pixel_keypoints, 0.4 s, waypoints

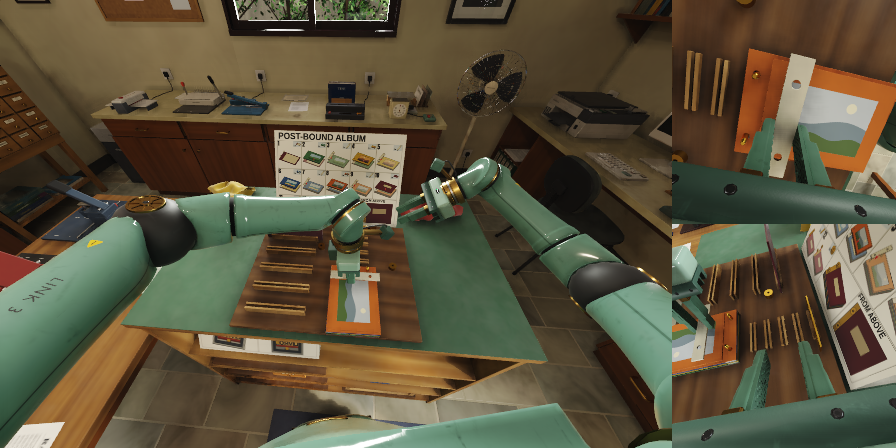R 183 -27 621, -79 39 48, 7 -71 70, 31. L 38 127 569, 9 72 69, -6 70 -71, 21. Base. Head -7 46. Camera 570, 0 -70 -72

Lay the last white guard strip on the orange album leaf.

R609455500 L510514557513564563513555536 B500500500 E500500
